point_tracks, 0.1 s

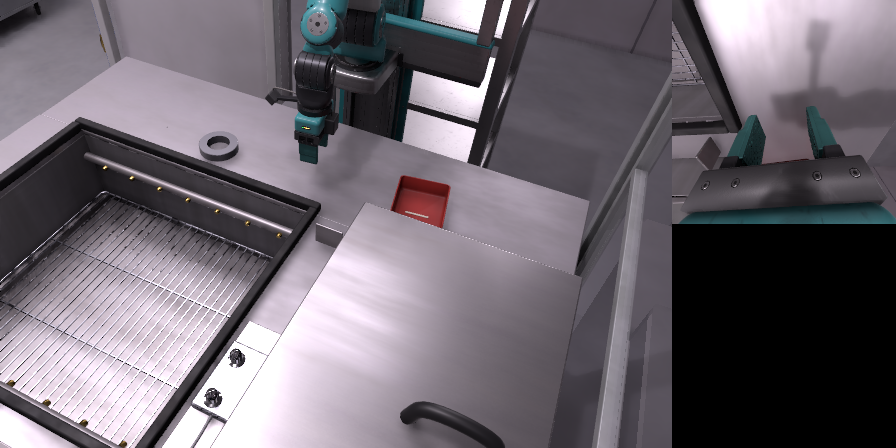R -47 -162 1191, -4 69 72, 32 -67 67, 53. Camera 1852, 4 -69 -72
0: (313.6, 99.6, 1.105)
1: (307.1, 157.5, 1.167)
2: (318.7, 137.7, 1.215)

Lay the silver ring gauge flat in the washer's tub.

0: (290.5, 92.3, 1.121)
1: (285.0, 149.6, 1.184)
2: (297.3, 130.4, 1.232)
